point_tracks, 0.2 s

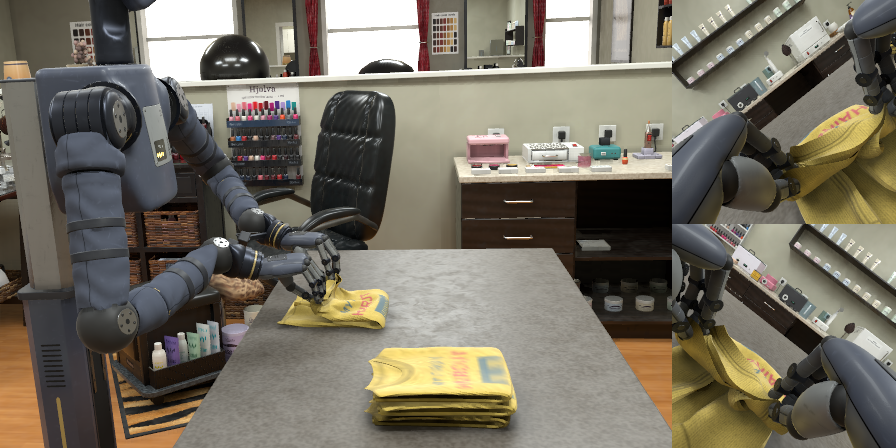R -41 147 1484, 57 77 29, 81 -59 -3, 0, tips 15 37 125, 22 51 126, 4 50 126, -12 47 122, -28 49 109. L -16 118 1608, 52 85 -5, -76 49 43, 0, tips 15 -37 125, 22 -53 126, 3 -52 126, -13 -47 121, -27 -49 109. Base. Camera 543, -4 -97 -23
0: (280.5, 250.3, 1.449)
1: (311.1, 297.1, 1.484)
2: (318.9, 291.5, 1.484)
3: (0.015, 0.037, 0.125)
4: (0.022, 0.051, 0.126)
5: (0.004, 0.050, 0.126)
6: (-0.012, 0.047, 0.122)
7: (-0.028, 0.049, 0.109)
10: (300.0, 230.0, 1.614)
11: (324.6, 277.8, 1.613)
12: (331.4, 273.6, 1.604)
13: (0.015, -0.037, 0.125)
14: (0.022, -0.053, 0.126)
15: (0.003, -0.052, 0.126)
16: (-0.013, -0.047, 0.121)
17: (-0.027, -0.049, 0.109)
base: (0.000, 0.000, 0.000)

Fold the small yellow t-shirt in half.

0: (276.4, 255.4, 1.453)
1: (308.1, 301.5, 1.487)
2: (315.8, 295.7, 1.487)
3: (0.017, 0.060, 0.115)
4: (0.020, 0.037, 0.120)
5: (0.004, 0.044, 0.122)
6: (-0.013, 0.048, 0.121)
10: (296.0, 235.1, 1.618)
11: (321.7, 282.1, 1.616)
12: (328.3, 277.8, 1.607)
13: (0.017, -0.064, 0.115)
14: (0.020, -0.038, 0.120)
15: (0.004, -0.044, 0.122)
